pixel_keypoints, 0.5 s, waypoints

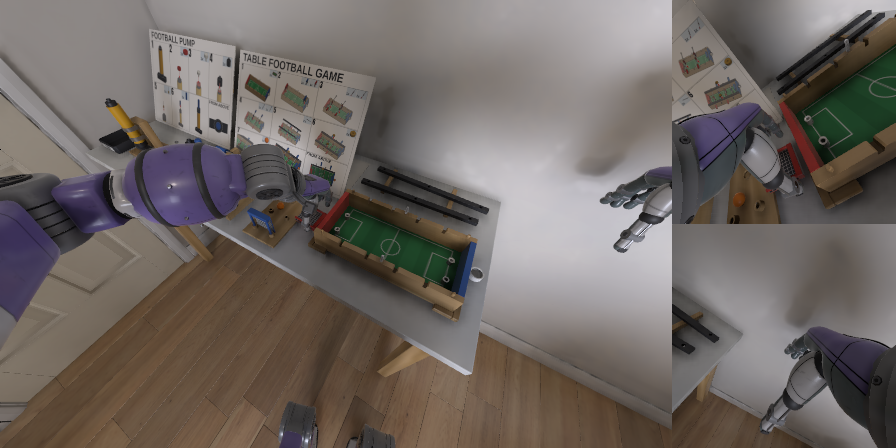R 491 -6 391, 0 62 78, 50 -68 54, 96, tips 15 -12 123, 21 106 124, 4 106 125, -13 107 122. L -44 -25 557, 0 61 79, -51 68 -53, 51, tips 15 -1 125, 15 -92 125, 7 -44 74, -10 -40 66. Base. Head 14 52. Camera 1237, 0 -62 -78

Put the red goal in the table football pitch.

R861408501784529500773463500t500500500i500500500m500500500r500500500 L479441534475506533489481524t500500500i500500500m500500500r500500500 B500500500
